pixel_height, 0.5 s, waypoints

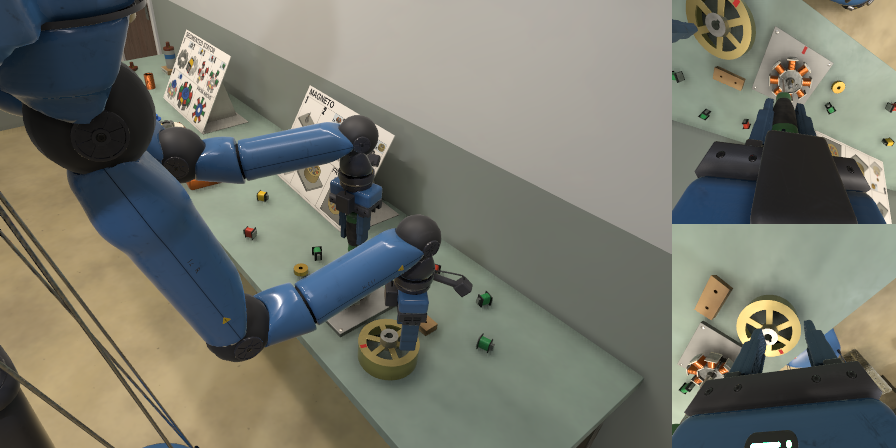R 138 723 651, 0 100 -1, -2 -1 -100, 55. L 42 631 834, 0 100 0, -80 0 60, 30. Base. Camera 836, 0 59 81, 100 -1 0

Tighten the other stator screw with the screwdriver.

R405330113500501501500 L353231210500519500471 B500500500
